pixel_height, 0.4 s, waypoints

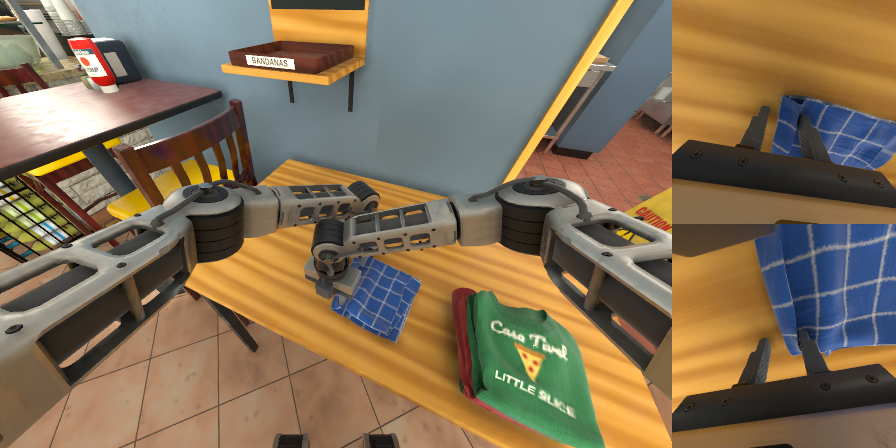R -6 505 260, 2 100 2, 89 0 -46, 38. L 54 506 372, 0 100 0, 89 0 -46, 38. Base. Head 0 45. Camera 521, 0 71 71, 100 0 0

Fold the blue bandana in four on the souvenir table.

R331290038501500500503 L353252036500500500506 B500500500
